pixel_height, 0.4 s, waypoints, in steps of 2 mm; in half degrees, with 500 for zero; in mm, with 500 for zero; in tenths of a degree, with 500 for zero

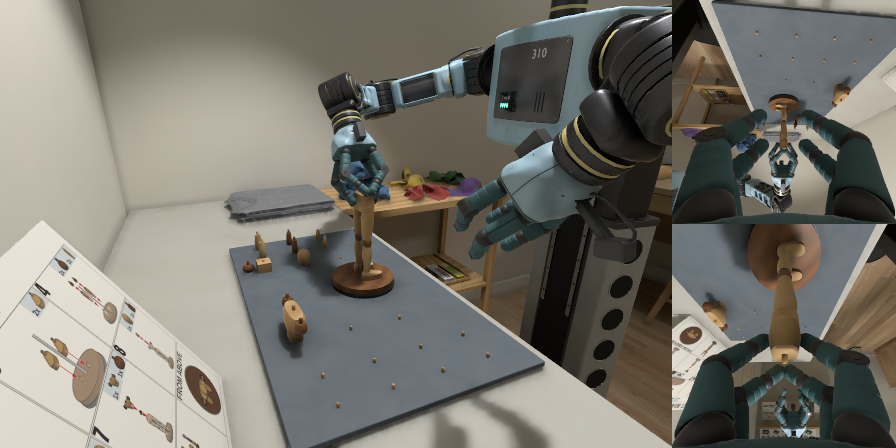R 52 180 669, 21 81 -55, 93 0 36, 27, tips 19 -21 131, 19 22 131, -19 6 127, -19 -6 127. L 177 159 407, -28 74 61, -91 0 -42, 34, tips 19 25 131, 19 -26 132, -19 -25 131, -19 25 131. Base. Camera 1165, -1 34 94, 100 2 0

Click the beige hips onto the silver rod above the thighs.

R364193493500500500518t500491500i500509499m500517503r500482503 L487232503500500500501i500500500m500500500r500499500 B500500500
